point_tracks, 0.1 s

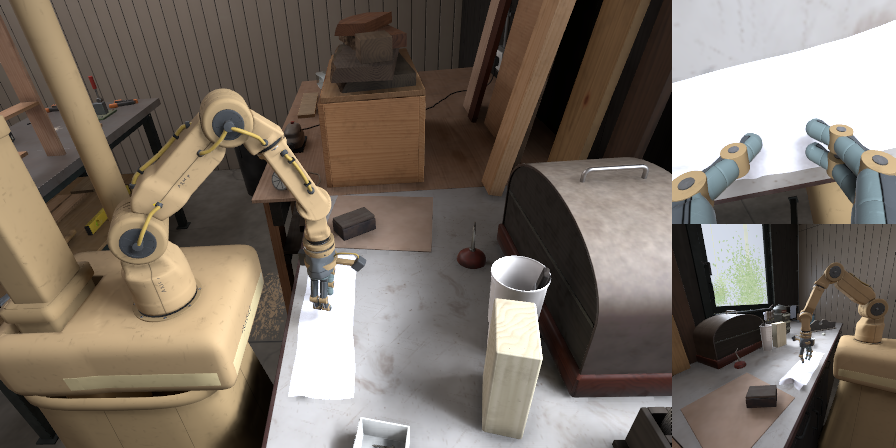R -19 153 882, 9 83 54, -26 55 -80, 30, tips 0 -23 122, 10 22 123, -10 22 123. Camera 644, -9 -84 -54
0: (319.1, 250.4, 0.817)
1: (328.9, 288.3, 0.902)
2: (322.2, 304.8, 0.862)
3: (0.000, -0.023, 0.122)
4: (0.010, 0.022, 0.123)
5: (-0.010, 0.022, 0.123)

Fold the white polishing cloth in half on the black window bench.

0: (319.3, 250.2, 0.817)
1: (329.1, 288.4, 0.902)
2: (322.4, 304.8, 0.862)
5: (-0.010, 0.021, 0.123)
